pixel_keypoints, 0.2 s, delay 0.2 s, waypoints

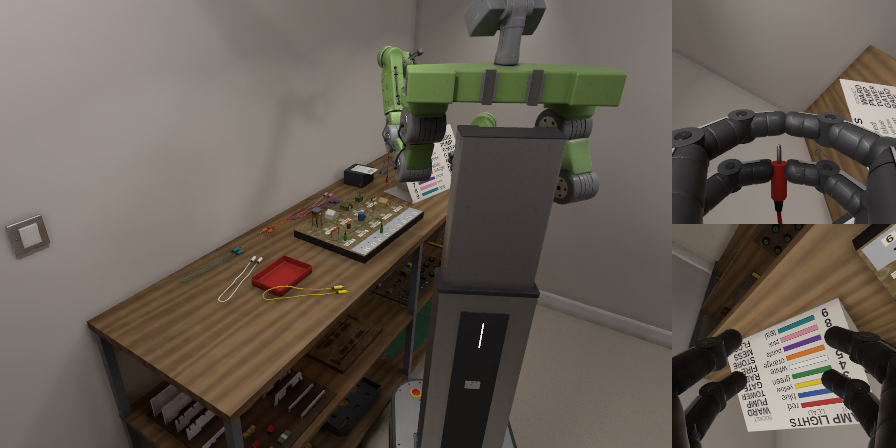R 505 -234 1873, -6 46 89, -99 6 -10, 59, tips 18 -38 146, 18 37 146, -18 37 146, -18 -38 147. L 310 -633 1906, 45 -15 88, 40 91 -5, 0, tips 18 6 132, 18 -5 132, -18 -14 129, -18 8 129. Base. Camera 921, 0 -89 -47

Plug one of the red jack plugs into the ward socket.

R634384500635411500614412499t500501501i500500500m500501500r500500500 L584251474599256469597249469t500490493i500515489m500510495r500490494 B500500500
